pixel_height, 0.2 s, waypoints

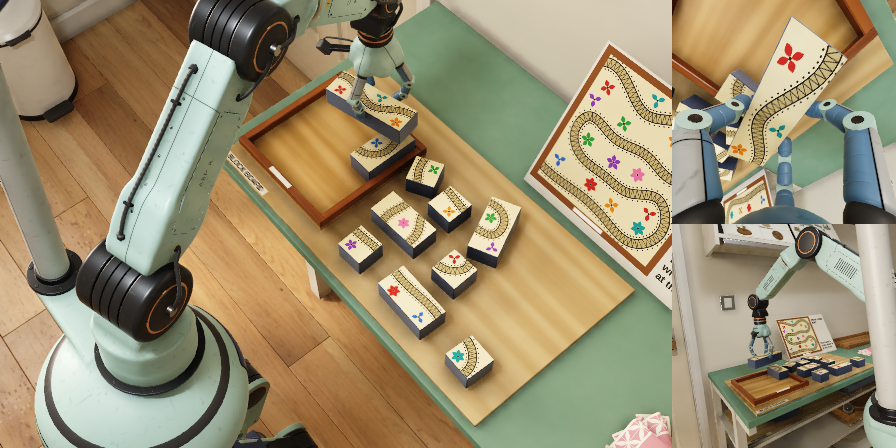R -8 1215 1029, -1 100 -1, 63 2 78, 62, tips 0 -49 147, 29 18 146, -28 18 146. Base. Camera 1345, -6 85 53, 100 7 0

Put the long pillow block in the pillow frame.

R365080127500516500484t500517497i500490498m501490498 B500500500
